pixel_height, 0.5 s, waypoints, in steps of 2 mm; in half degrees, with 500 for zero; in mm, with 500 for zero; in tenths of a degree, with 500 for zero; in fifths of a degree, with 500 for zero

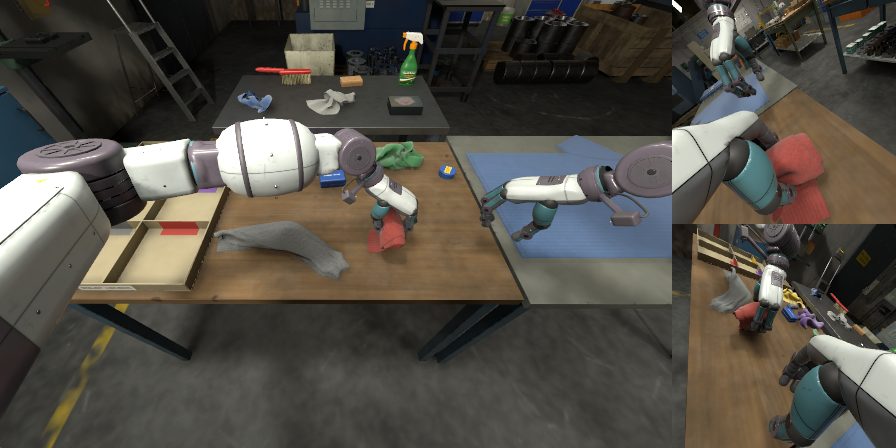R 397 466 377, 0 100 0, -72 0 69, 47, tips 21 24 153, 30 92 154, 6 92 155. L 146 533 420, 0 100 0, -99 0 10, 21, tips 21 -36 153, 30 -78 155, 5 -76 155. Base. Head 0 50. Camera 1408, 0 77 64, 100 0 0

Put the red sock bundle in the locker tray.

R502226471500500500501t500500500i500499500m500500500 L377217464499501500497t500498500i500501500m500501499 B500500500 E499500
